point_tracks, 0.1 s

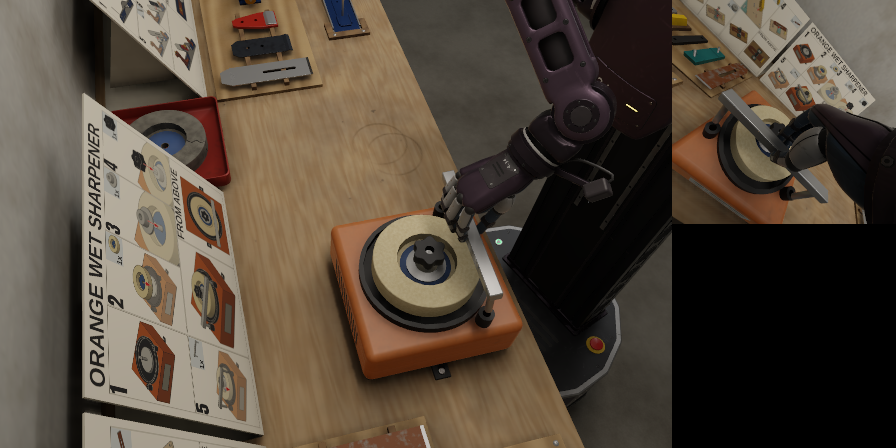R 180 6 780, -4 57 82, -96 22 -19, 12, tips 13 30 105, 18 56 107, 3 54 109, -10 54 103, -23 65 92. Base. Camera 1676, 2 -57 -82
0: (496.3, 168.7, 0.681)
1: (483.7, 224.8, 0.783)
2: (461.4, 230.3, 0.777)
3: (0.013, 0.030, 0.105)
4: (0.018, 0.056, 0.107)
5: (0.003, 0.054, 0.109)
6: (-0.010, 0.054, 0.103)
7: (-0.023, 0.065, 0.092)
base: (0.000, 0.000, 0.000)

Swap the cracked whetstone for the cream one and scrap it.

0: (505.2, 169.2, 0.683)
1: (481.1, 225.9, 0.784)
2: (467.7, 229.1, 0.779)
3: (0.015, 0.054, 0.094)
4: (0.017, 0.043, 0.103)
5: (0.004, 0.043, 0.105)
6: (-0.010, 0.053, 0.102)
